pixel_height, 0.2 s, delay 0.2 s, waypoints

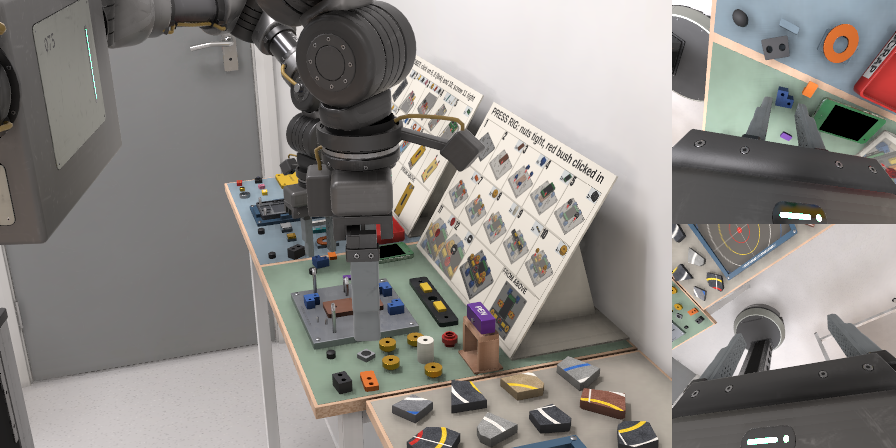R 9 356 694, 0 100 0, -2 0 -100, 110. L -60 661 1470, 0 100 0, 91 0 41, 32. Base. Camera 699, -2 39 92, 100 5 0

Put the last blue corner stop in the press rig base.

R365291343 L320249032500500500500 B500500500
